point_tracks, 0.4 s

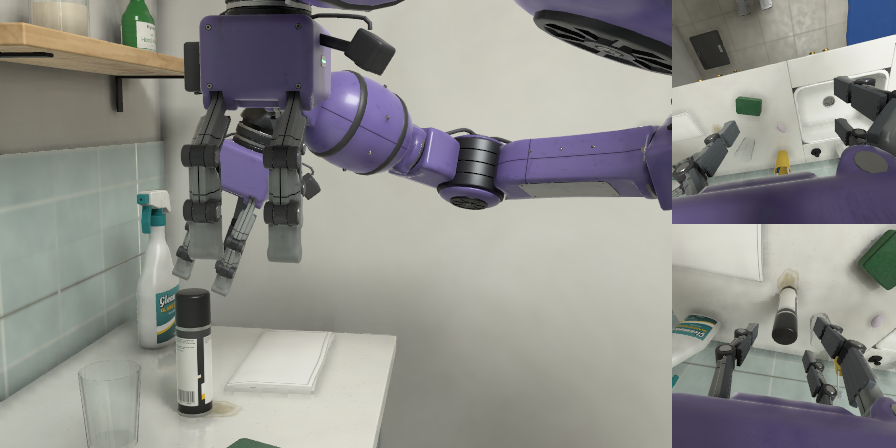R -158 54 912, -35 92 20, -16 15 -97, 75. L -50 14 535, -1 99 15, -15 15 -98, 128. Camera 395, 1 -99 -15
0: (244.3, 179.4, 0.888)
1: (226.1, 257.2, 0.958)
2: (202.1, 272.4, 0.866)
10: (268.6, 82.2, 0.516)
11: (242.7, 261.1, 0.462)
12: (290.1, 226.4, 0.607)

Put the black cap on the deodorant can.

0: (275.9, 149.8, 0.876)
1: (255.6, 230.9, 0.946)
2: (234.4, 243.5, 0.854)
10: (268.7, 82.4, 0.516)
11: (242.7, 261.2, 0.462)
12: (290.1, 226.6, 0.607)
